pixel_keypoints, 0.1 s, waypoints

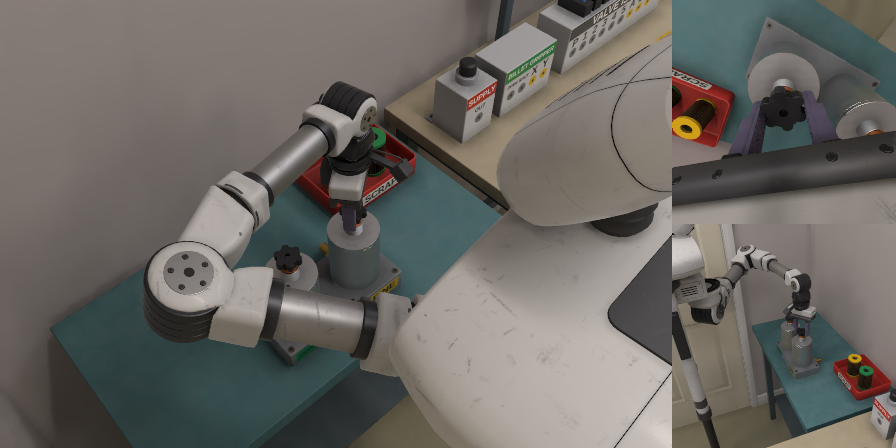R 27 -19 1155, 4 63 78, -17 77 -61, 40. Base. Camera 1091, -4 -63 -78

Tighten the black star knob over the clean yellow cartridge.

R513405500525468494506496505 B500500500
